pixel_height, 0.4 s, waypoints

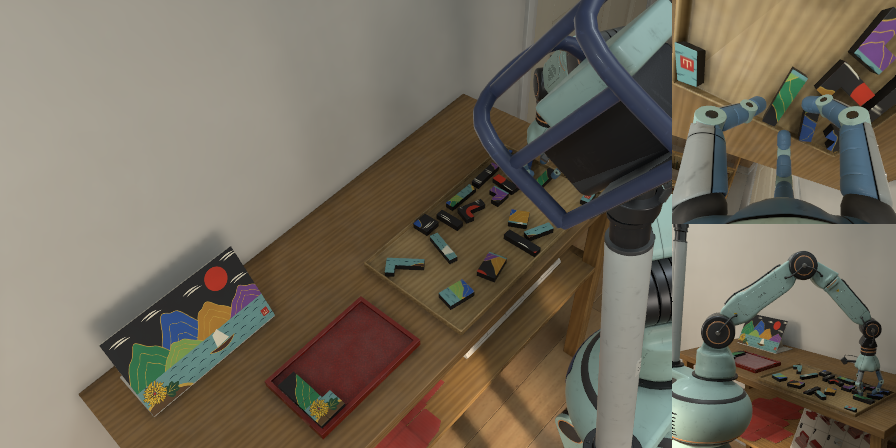R 354 1170 1221, 0 100 0, -71 0 70, 47, tips 0 -32 147, 27 16 147, -27 16 146. Base. Camera 1221, -10 73 68, 99 13 0

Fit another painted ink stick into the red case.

R543168045501500500499t500500500i500499500m500500500 B500500500
